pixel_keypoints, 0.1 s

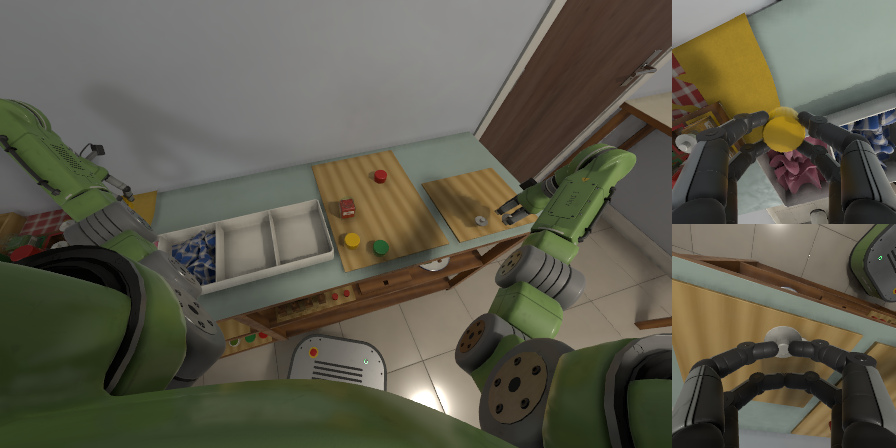R 534 -31 712, -13 37 92, -82 48 -30, 8, tips 18 -12 130, 18 12 130, -18 6 127, -18 -6 128. L -630 -63 647, 0 54 84, 99 10 -6, 30, tips 19 22 146, 18 -24 146, -18 -23 146, -18 22 146. Base. Head 9 57. Camera 663, 0 -54 -84

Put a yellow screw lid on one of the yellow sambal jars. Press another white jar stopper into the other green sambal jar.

R701457499667482497663486501t500507496i500488493m500494497r500506496 L243420503288467503277466502t499491497i501513496m501513496r501488496 B481549502 E501500
